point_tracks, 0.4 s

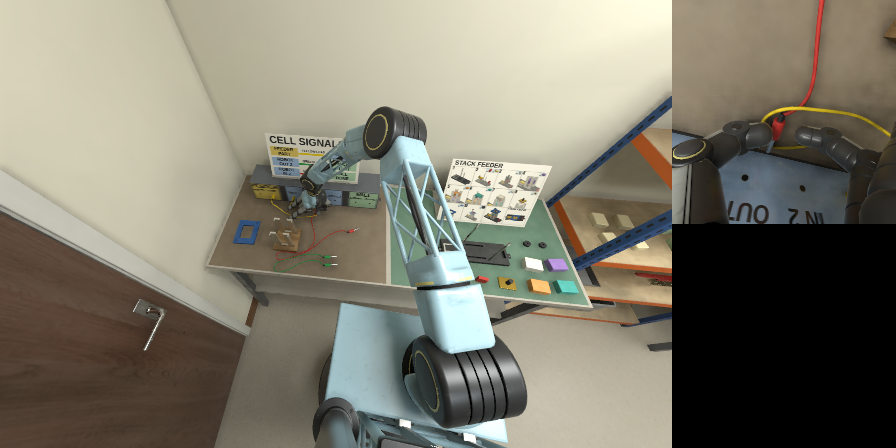R -107 -68 1230, -5 43 90, -98 15 -13, 23, tips 0 -24 158, 30 124 157, 0 22 160, -30 122 159. Camera 1008, 0 -55 -84
0: (313.2, 197.1, 1.122)
1: (318.1, 209.0, 1.232)
2: (309.7, 210.3, 1.227)
3: (0.000, -0.024, 0.158)
4: (0.030, 0.124, 0.157)
5: (0.000, 0.022, 0.160)
6: (-0.030, 0.122, 0.159)

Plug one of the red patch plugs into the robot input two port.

0: (308.8, 199.2, 1.125)
1: (314.0, 210.8, 1.236)
2: (305.7, 212.1, 1.230)
4: (0.030, 0.125, 0.158)
6: (-0.030, 0.128, 0.154)
